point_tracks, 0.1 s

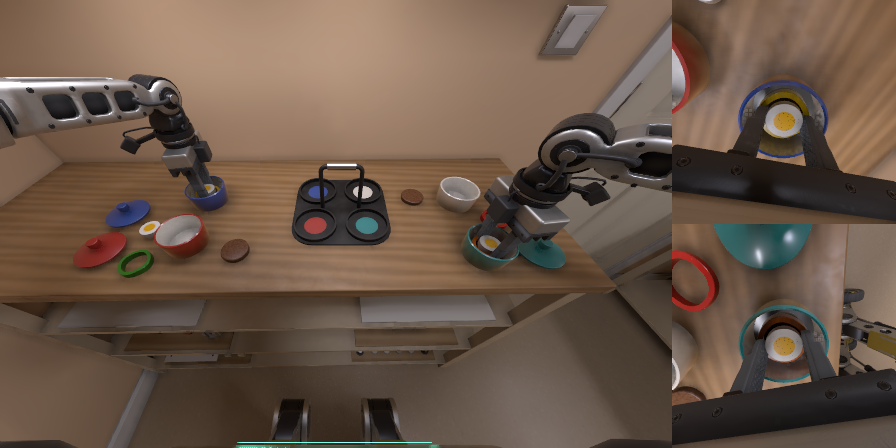R 308 36 443, 0 67 74, 12 74 -66, 40. L -324 -90 556, -1 67 74, -19 -73 65, 40. Base. Head 0 48. Camera 1276, 0 -67 -74
0: (529.7, 195.1, 0.354)
1: (482.2, 229.8, 0.463)
2: (499.9, 253.7, 0.424)
10: (179.8, 141.3, 0.467)
11: (206.7, 179.4, 0.575)
12: (202.1, 194.5, 0.536)
base: (0.000, 0.000, 0.000)
head: (-0.002, 0.839)

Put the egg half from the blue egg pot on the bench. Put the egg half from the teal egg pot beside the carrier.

0: (537.0, 182.0, 0.334)
1: (486.0, 222.2, 0.442)
2: (503.6, 245.0, 0.404)
10: (173.9, 131.2, 0.451)
11: (202.6, 172.8, 0.559)
12: (197.9, 186.8, 0.522)
head: (-0.003, 0.839)
